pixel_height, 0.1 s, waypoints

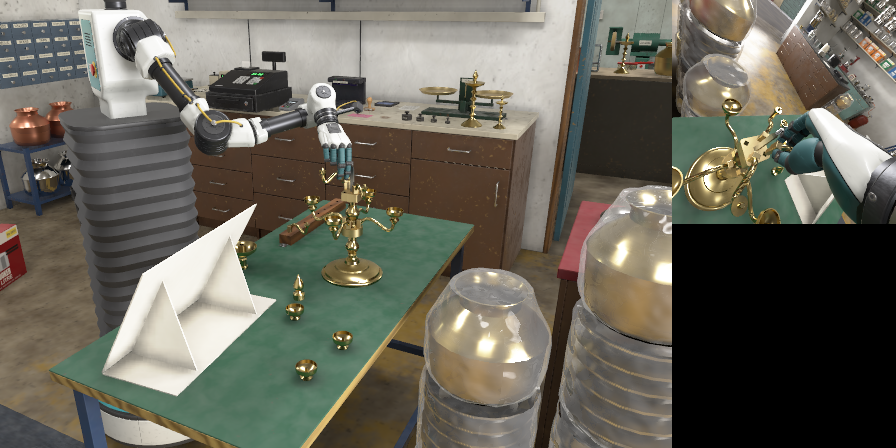R 13 440 1478, 3 99 -14, 33 -14 -93, 5, tips 20 40 124, 21 64 127, 3 56 126, -10 38 59, -21 38 54. Base. Camera 740, 0 37 93, 100 1 0

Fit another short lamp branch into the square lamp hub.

R341177290501500500495t501508497i501493498m500499500r500500500l501501501 B499500500
